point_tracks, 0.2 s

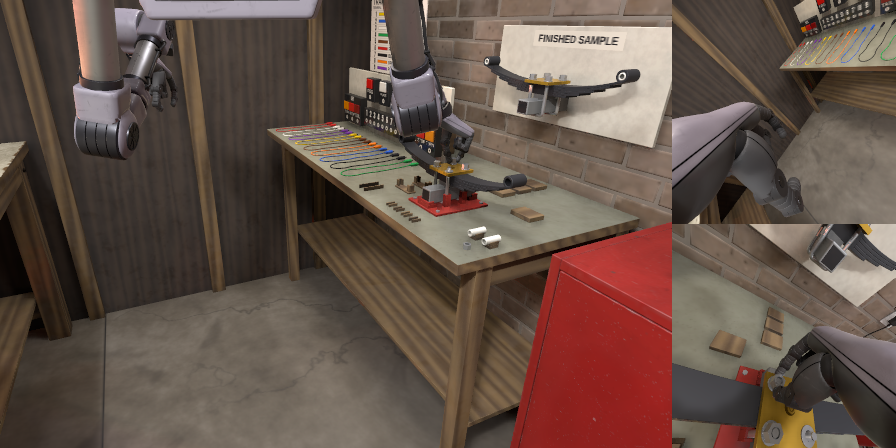R 340 -188 1296, -1 90 43, 99 -4 10, 4, tips 13 33 124, 22 59 125, 5 45 63, -12 43 56, -28 40 51. L -449 -307 1187, 0 91 42, 0 42 -91, 38, tips 15 -10 115, 24 -82 117, 5 -43 74, -11 -40 66, -27 -38 59. Base. Camera 1353, -1 -91 -41
0: (458.6, 115.5, 1.244)
1: (449.3, 157.6, 1.295)
2: (457.3, 157.4, 1.297)
3: (0.013, 0.033, 0.124)
4: (0.022, 0.059, 0.125)
5: (0.005, 0.045, 0.063)
6: (-0.012, 0.043, 0.056)
7: (-0.028, 0.040, 0.051)
10: (156.9, 57.8, 1.137)
11: (160.7, 108.2, 1.161)
12: (168.2, 104.3, 1.213)
13: (0.015, -0.010, 0.115)
14: (0.024, -0.082, 0.117)
15: (0.005, -0.043, 0.074)
16: (-0.011, -0.040, 0.066)
17: (-0.027, -0.038, 0.059)
base: (0.000, 0.000, 0.000)

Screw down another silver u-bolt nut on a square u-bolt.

0: (456.7, 115.4, 1.246)
1: (448.7, 156.9, 1.301)
2: (455.6, 157.8, 1.293)
3: (0.018, 0.047, 0.120)
4: (0.021, 0.047, 0.121)
5: (0.005, 0.045, 0.064)
10: (156.9, 57.7, 1.137)
11: (160.8, 108.1, 1.161)
12: (168.3, 104.2, 1.213)
13: (0.016, -0.010, 0.115)
